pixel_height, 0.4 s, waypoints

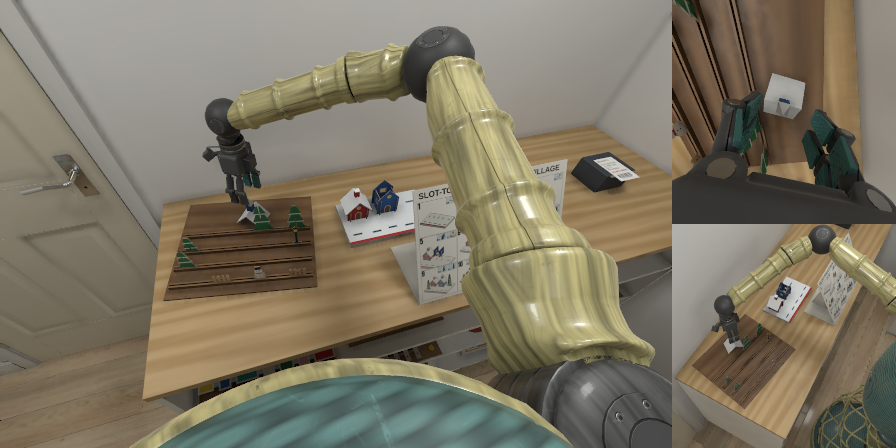R -262 616 673, 0 100 0, 30 0 95, 65. Base. Head -24 49. Camera 741, 0 75 66, 100 0 0

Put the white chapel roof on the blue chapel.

R247197098500498500471
